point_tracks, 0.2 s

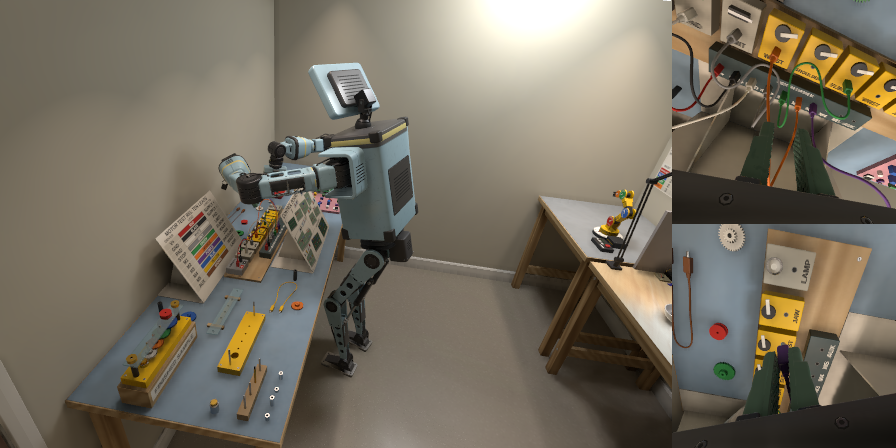R -321 -178 1913, -14 91 39, 96 2 29, 11. L -371 -95 1713, 40 82 40, -1 -43 90, 21. Base. Camera 995, 8 -87 -49
0: (274.5, 165.8, 1.866)
1: (269.6, 188.3, 1.909)
2: (275.7, 188.6, 1.918)
10: (241.3, 179.8, 1.665)
11: (255.3, 200.8, 1.731)
12: (253.6, 204.1, 1.694)
base: (0.000, 0.000, 0.000)

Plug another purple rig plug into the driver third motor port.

0: (272.0, 172.5, 1.899)
1: (269.4, 195.3, 1.934)
2: (273.3, 195.4, 1.938)
10: (240.5, 179.9, 1.660)
11: (254.5, 201.0, 1.726)
12: (253.1, 204.3, 1.689)
